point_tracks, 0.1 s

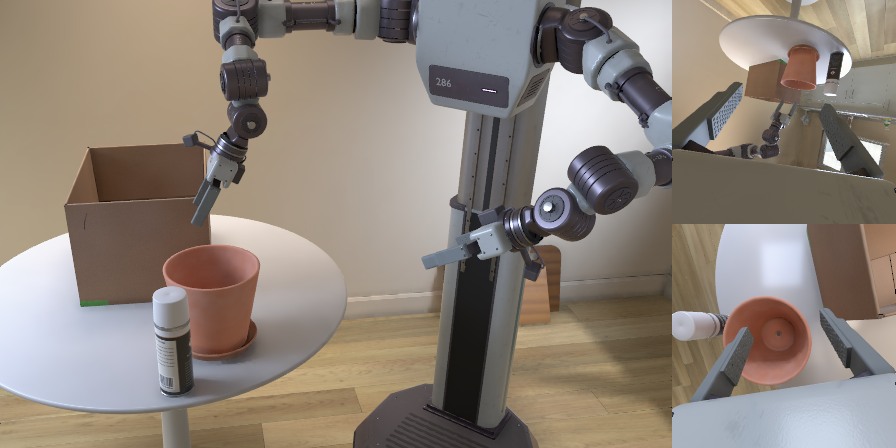R -286 -27 1507, -48 82 31, -14 -42 90, 90. L 194 47 1256, -68 27 68, -62 28 -73, 104. Camera 905, 3 -91 -42
0: (222.8, 161.2, 1.470)
1: (197.1, 220.9, 1.458)
2: (198.6, 199.8, 1.556)
10: (504.7, 232.0, 1.174)
11: (427.8, 261.3, 1.211)
12: (464.2, 239.2, 1.301)

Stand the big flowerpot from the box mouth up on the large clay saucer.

0: (248.9, 174.4, 1.470)
1: (223.3, 234.5, 1.457)
2: (223.5, 211.8, 1.558)
10: (504.6, 231.9, 1.174)
11: (427.7, 261.3, 1.211)
12: (464.2, 239.2, 1.301)
